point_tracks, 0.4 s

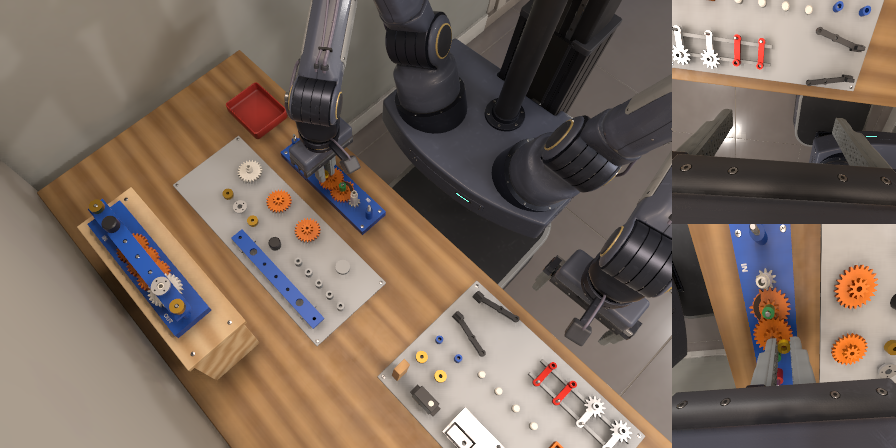R -22 -101 1049, 5 40 91, -74 63 -24, 13. L 360 130 823, 5 40 91, -70 -64 32, 110. Base. Camera 990, -4 -40 -91
0: (319.3, 137.0, 0.939)
1: (330.1, 165.8, 1.053)
2: (317.4, 176.1, 1.045)
10: (604.3, 285.1, 0.714)
11: (536.8, 280.0, 0.844)
12: (608.9, 338.8, 0.803)
base: (0.000, 0.000, 0.000)

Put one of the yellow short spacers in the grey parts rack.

0: (295.5, 162.9, 0.939)
1: (308.2, 189.5, 1.052)
2: (296.5, 199.0, 1.045)
10: (604.2, 285.3, 0.714)
11: (536.7, 280.2, 0.844)
12: (608.8, 339.0, 0.803)
